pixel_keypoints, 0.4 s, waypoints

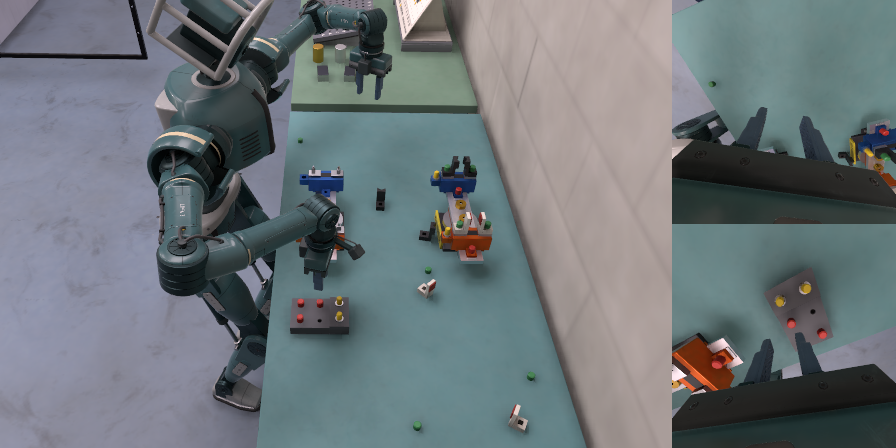R -34 124 1296, -2 70 71, -23 69 -69, 32. L 94 -379 1635, -1 71 70, 86 36 -35, 47. Base. Camera 1110, 2 -71 -70

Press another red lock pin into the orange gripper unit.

R483549513484588511483614511 L534245500 B500500500
